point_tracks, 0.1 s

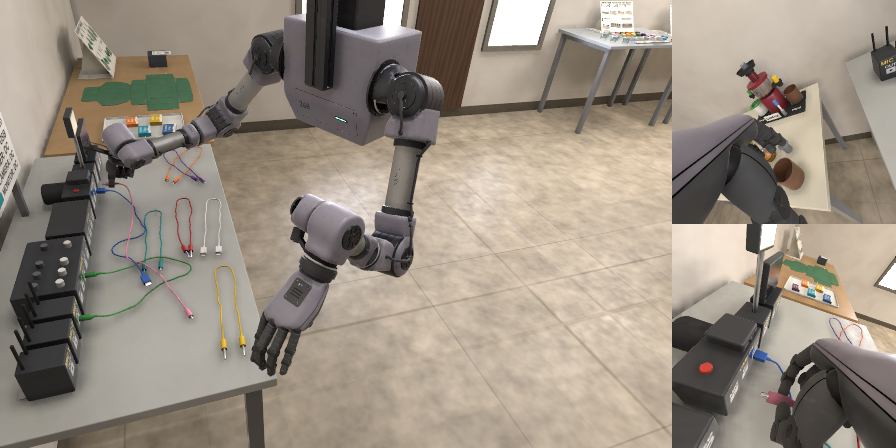R -710 -122 1471, -31 87 38, -20 -45 87, 1, tips 16 34 108, 22 54 109, 5 45 63, -12 43 56, -28 40 51. L -90 203 811, -6 82 57, 66 -40 64, 96, tips 15 12 123, 26 -106 124, 5 -106 125, -16 -106 122, -40 -102 103. Base. Camera 897, 6 -82 -57
0: (116.8, 149.5, 1.425)
1: (111.0, 185.9, 1.462)
2: (112.5, 183.4, 1.480)
3: (0.016, 0.034, 0.108)
4: (0.022, 0.054, 0.109)
5: (0.005, 0.045, 0.063)
6: (-0.012, 0.043, 0.056)
7: (-0.028, 0.040, 0.051)
10: (283.7, 288.4, 0.743)
11: (306.7, 321.3, 0.848)
12: (258.5, 358.3, 0.774)
13: (0.015, 0.012, 0.123)
14: (0.026, -0.106, 0.124)
15: (0.005, -0.106, 0.125)
16: (-0.016, -0.106, 0.122)
17: (-0.040, -0.102, 0.103)
base: (0.000, 0.000, 0.000)

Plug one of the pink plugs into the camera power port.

0: (116.4, 153.0, 1.447)
1: (111.9, 188.5, 1.489)
2: (113.5, 185.9, 1.506)
3: (0.018, 0.044, 0.103)
4: (0.021, 0.046, 0.104)
6: (-0.012, 0.042, 0.057)
7: (-0.027, 0.040, 0.052)
10: (283.6, 288.4, 0.743)
11: (306.7, 321.3, 0.848)
12: (258.4, 358.2, 0.774)
14: (0.026, -0.105, 0.124)
